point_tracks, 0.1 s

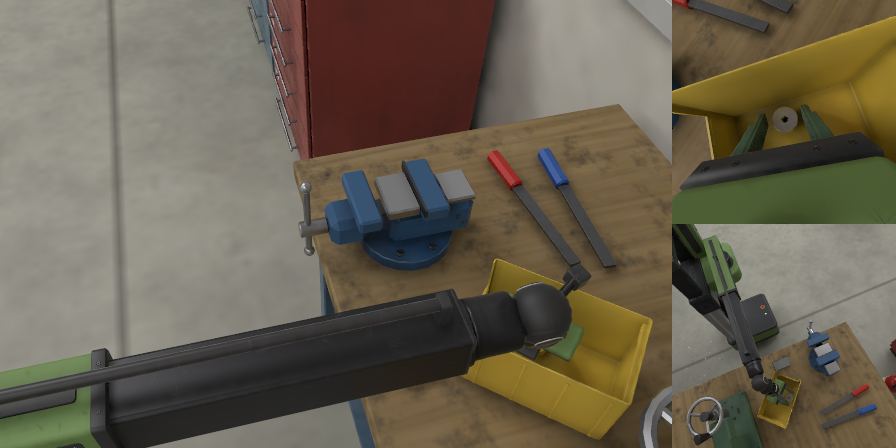R 315 175 993, 28 26 92, 83 41 -37, 58. Camera 1776, -1 -66 -75
0: (537.2, 325.8, 0.882)
1: (512.9, 323.0, 1.008)
2: (560.1, 346.4, 0.979)

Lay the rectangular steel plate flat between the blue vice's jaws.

0: (536.9, 326.2, 0.881)
1: (513.1, 322.6, 1.006)
2: (560.5, 346.0, 0.977)
